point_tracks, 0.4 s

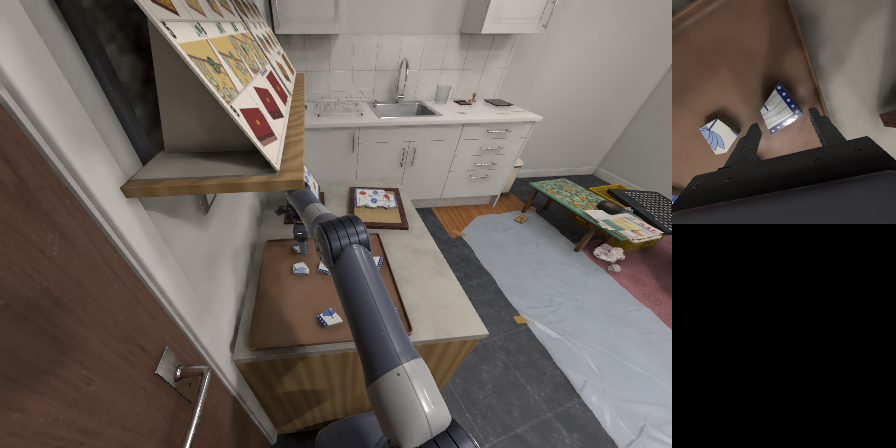R -116 78 916, 0 77 63, 3 -63 77, 70. Base. Camera 1492, 0 -77 -63
0: (301.0, 218.5, 0.840)
1: (302.2, 252.7, 0.881)
2: (305.3, 235.7, 0.951)
base: (0.000, 0.000, 0.000)

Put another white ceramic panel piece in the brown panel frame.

0: (301.0, 220.4, 0.844)
1: (302.2, 254.3, 0.886)
2: (305.3, 237.3, 0.955)
